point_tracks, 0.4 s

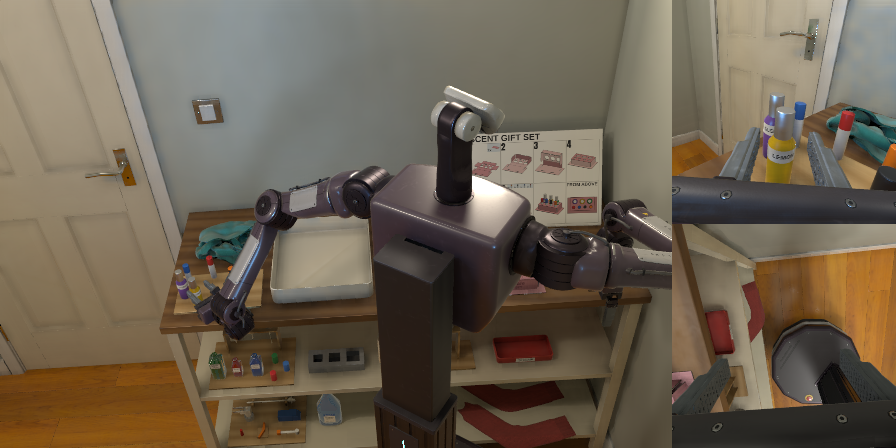R 663 201 1720, 9 77 63, 0 64 -77, 110. L -395 190 1971, -65 -39 66, 75 -48 46, 47. Base. Camera 1440, -9 -77 -63
0: (606.5, 268.3, 1.644)
1: (591.1, 284.8, 1.770)
2: (606.6, 322.3, 1.670)
10: (220.4, 308.3, 1.892)
11: (207.7, 282.8, 1.986)
12: (188.1, 294.9, 1.955)
base: (0.000, 0.000, 0.000)

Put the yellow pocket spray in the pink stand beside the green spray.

0: (606.5, 268.3, 1.644)
1: (591.1, 284.8, 1.770)
2: (606.5, 322.3, 1.670)
10: (216.6, 289.3, 1.860)
11: (202.7, 274.6, 1.964)
12: (186.4, 287.2, 1.935)
